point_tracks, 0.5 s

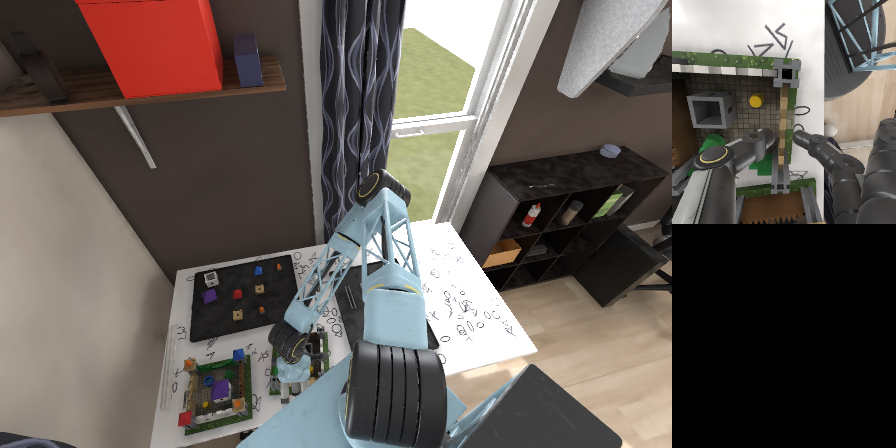R -126 512 1012, 1 73 68, 7 68 -73, 23, tips 0 -24 176, 30 122 160, 0 22 178, -30 124 157. Base. Camera 1166, 0 -69 -72
0: (293.3, 361.9, 0.930)
1: (297.1, 370.6, 1.027)
2: (296.8, 384.1, 0.996)
3: (0.000, -0.024, 0.176)
4: (0.030, 0.122, 0.160)
5: (0.000, 0.022, 0.178)
6: (-0.030, 0.124, 0.157)
base: (0.000, 0.000, 0.000)

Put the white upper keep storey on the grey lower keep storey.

0: (292.3, 357.1, 0.903)
1: (296.3, 366.4, 1.001)
2: (296.0, 380.3, 0.969)
4: (0.030, 0.126, 0.156)
5: (0.000, 0.023, 0.178)
6: (-0.030, 0.125, 0.157)
